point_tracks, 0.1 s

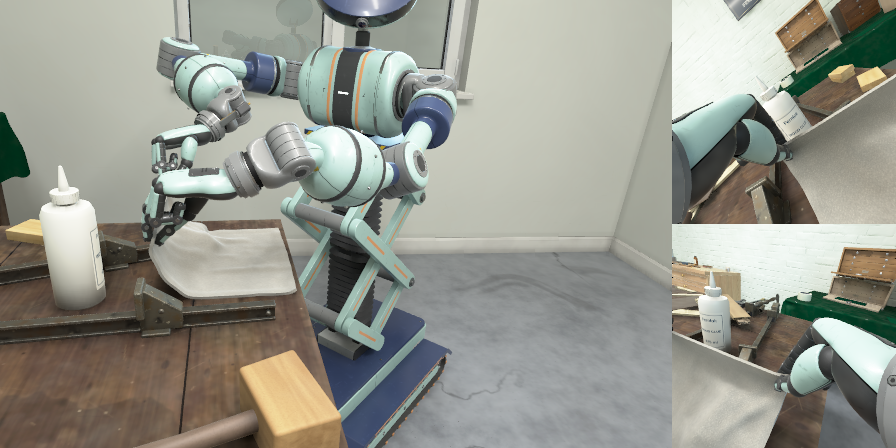R -312 -73 889, -10 98 -19, -88 -18 -45, 0, tips 14 40 125, 17 52 126, 6 45 63, -10 43 56. L -249 19 680, -48 84 25, 85 38 36, 0, tips 16 -48 124, 15 -62 125, 6 -45 62, -10 -43 56. Camera 1185, 6 -93 -37
0: (177.6, 123.2, 0.912)
1: (172.6, 184.9, 0.894)
2: (161.5, 182.6, 0.885)
3: (0.014, 0.040, 0.125)
4: (0.017, 0.052, 0.126)
5: (0.006, 0.045, 0.063)
6: (-0.010, 0.043, 0.056)
10: (194.5, 162.7, 0.650)
11: (166.8, 238.8, 0.684)
12: (152.9, 233.5, 0.676)
13: (0.016, -0.048, 0.124)
14: (0.015, -0.062, 0.125)
15: (0.006, -0.045, 0.062)
16: (-0.010, -0.043, 0.056)

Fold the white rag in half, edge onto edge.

0: (170.0, 136.2, 0.918)
1: (163.5, 197.6, 0.899)
2: (152.4, 195.2, 0.890)
3: (0.020, 0.076, 0.105)
4: (0.024, 0.017, 0.105)
6: (-0.010, 0.042, 0.056)
10: (185.1, 181.4, 0.657)
11: (155.5, 255.2, 0.689)
12: (141.7, 249.7, 0.682)
13: (0.020, -0.080, 0.106)
14: (0.022, -0.029, 0.109)
